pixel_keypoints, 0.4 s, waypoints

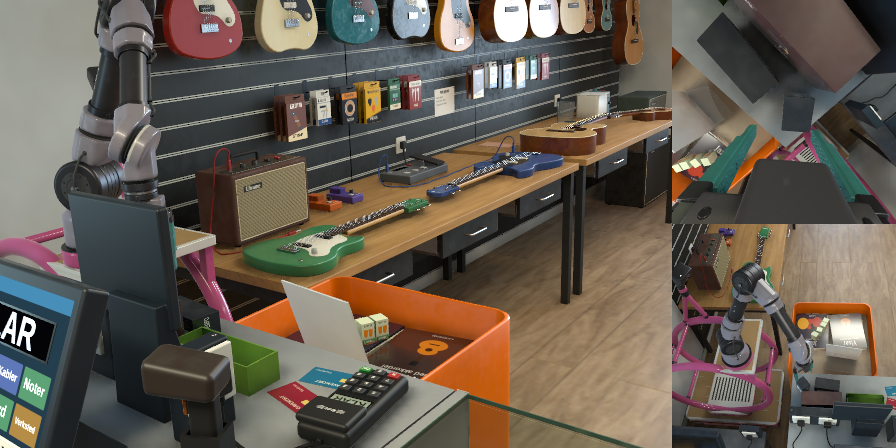R -369 81 1488, 6 96 27, -100 6 1, 79. Camera 1540, -6 -96 -27

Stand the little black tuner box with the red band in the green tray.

R296502491328587492281591491
